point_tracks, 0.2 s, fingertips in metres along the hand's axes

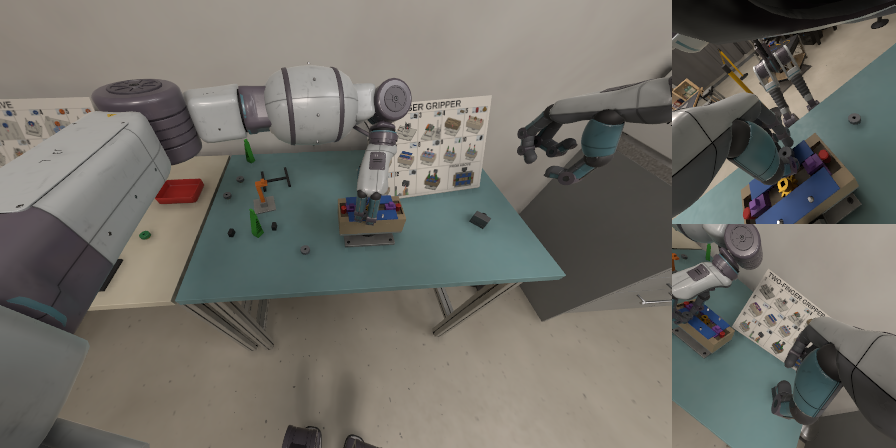R 382 -103 422, 0 63 78, -26 -75 61, 13, tips 24 34 133, 26 82 135, 9 54 93. L 75 -32 586, -1 65 76, 10 -75 65, 18, tips 29 -38 153, 35 -77 155, 8 -76 154. Base. Head 11 51. Camera 561, 0 -63 -77
0: (594.6, 101.2, 0.329)
1: (545.0, 173.7, 0.412)
2: (530.7, 163.0, 0.433)
3 thumb: (0.024, 0.034, 0.133)
4 index: (0.026, 0.082, 0.135)
5 middle: (0.009, 0.054, 0.093)
10: (369.8, 172.8, 0.495)
11: (364.0, 205.5, 0.598)
12: (363.7, 216.0, 0.573)
13 thumb: (0.029, -0.038, 0.153)
14 index: (0.035, -0.077, 0.155)
15 middle: (0.008, -0.076, 0.154)
base: (0.000, 0.000, 0.000)
head: (0.185, 0.885)

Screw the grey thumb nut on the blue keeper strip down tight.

0: (594.3, 101.2, 0.329)
1: (544.9, 173.7, 0.412)
2: (530.4, 162.9, 0.433)
4 index: (0.025, 0.082, 0.135)
10: (369.8, 172.8, 0.495)
11: (364.0, 205.4, 0.598)
12: (363.8, 216.0, 0.573)
13 thumb: (0.028, -0.037, 0.153)
14 index: (0.035, -0.077, 0.154)
15 middle: (0.008, -0.077, 0.154)
